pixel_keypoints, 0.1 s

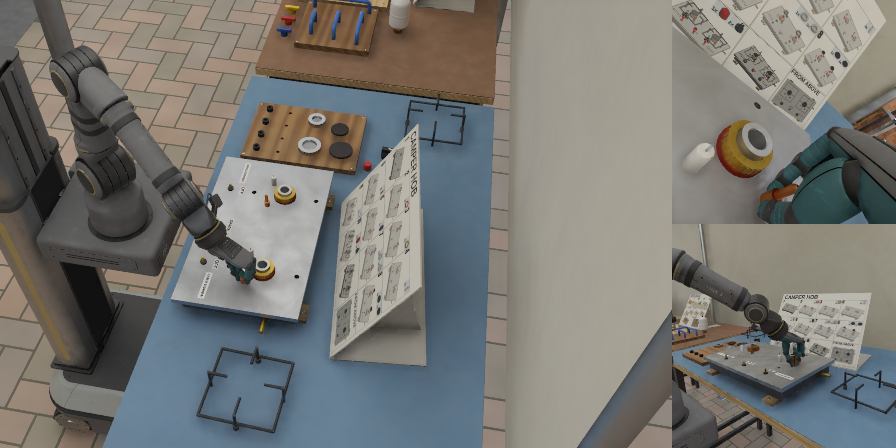R -188 113 1445, 1 69 73, 87 35 -34, 2, tips 13 27 104, 15 46 106, 5 38 53. Base. Camera 1229, 3 -65 -76

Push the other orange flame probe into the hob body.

R402523501405579500411584502t501511496i501488495m500500500
